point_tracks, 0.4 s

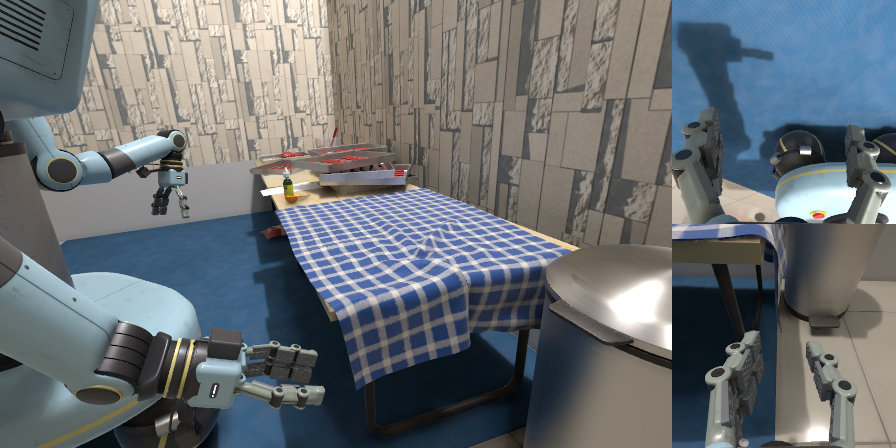R -32 204 441, 91 24 33, 28 22 -93, 44. L -510 -23 1049, -4 99 11, 88 9 -47, 104. Camera 582, -7 -94 -32
0: (216.0, 370.0, 0.401)
1: (305.6, 364.0, 0.471)
2: (316.0, 396.1, 0.411)
10: (170.7, 176.7, 1.035)
11: (184.3, 217.3, 1.019)
12: (158.6, 214.0, 1.078)

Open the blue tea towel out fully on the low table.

0: (217.5, 375.7, 0.409)
1: (306.2, 364.4, 0.478)
2: (316.2, 399.0, 0.420)
